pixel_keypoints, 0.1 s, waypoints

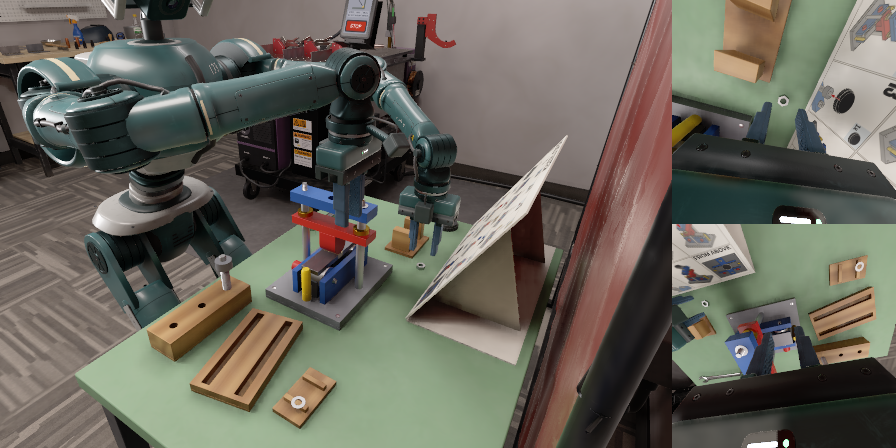R 20 -16 657, -1 87 49, -55 41 -73, 30. L 184 47 878, -1 87 49, 89 23 -40, 34. Base. Camera 522, 1 -87 -49

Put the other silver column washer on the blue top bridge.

R497413422506516432487539429 L593455500 B501500500
